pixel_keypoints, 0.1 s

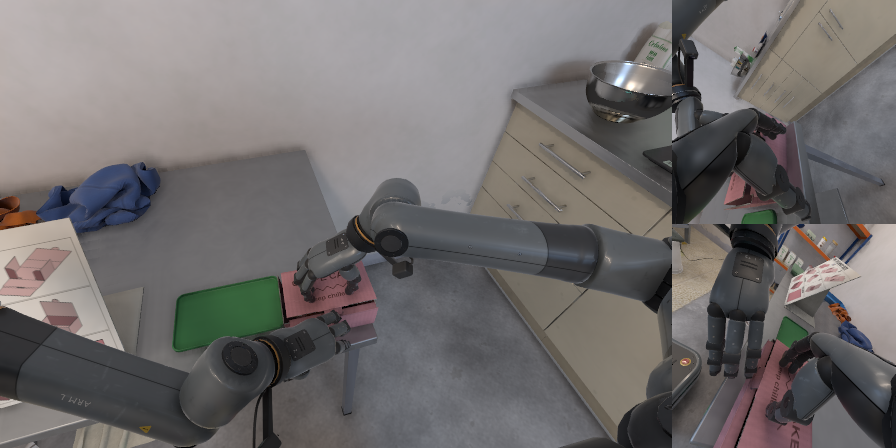R -11 126 606, 0 69 72, -100 7 -7, 55, tips 17 11 123, 27 82 124, 6 83 124, -16 83 121. L -35 230 558, -4 46 89, -85 45 -27, 96, tips 17 13 122, 29 -103 125, 6 -107 125, -18 -109 120. Base. Camera 1426, 0 -69 -72

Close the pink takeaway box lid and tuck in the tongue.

R493541511515597509472603508t500499500i500501501m500500500r500500500 L478675529449720517506667522t500499500i500498499m500501500r500502501
